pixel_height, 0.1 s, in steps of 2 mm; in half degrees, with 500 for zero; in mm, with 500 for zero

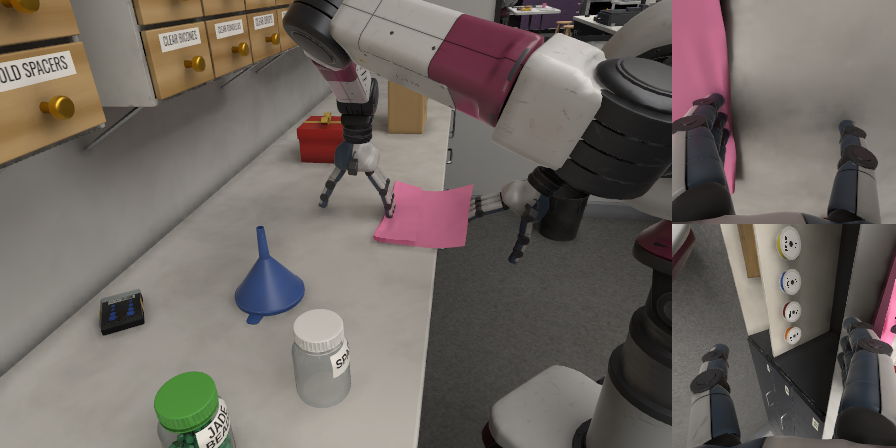R 292 484 815, -56 82 14, -79 -57 20, 126, tips 0 -76 145, 23 73 147, 0 74 147, -23 74 147. L 22 422 882, -4 100 1, -97 -4 22, 126, tips 0 76 145, 23 -74 146, 0 -75 146, -23 -75 146. Camera 1322, -3 47 88, 100 6 0

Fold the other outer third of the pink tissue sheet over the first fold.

R485225433500500500500t500500500i500500500m500500500r500500500 L355204449500500501500i500501500m500501500r500502501
